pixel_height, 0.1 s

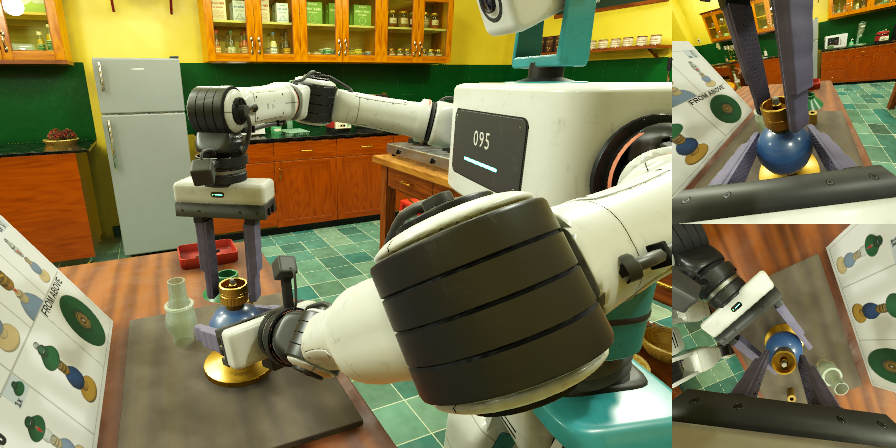R -155 294 589, 0 100 0, -99 0 17, 53. L -167 358 605, -57 34 75, 79 0 61, 85. Base. Camera 435, 0 31 95, 100 1 0

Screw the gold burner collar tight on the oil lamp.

R233289142500447500500 L230321077500500500491 B500500500
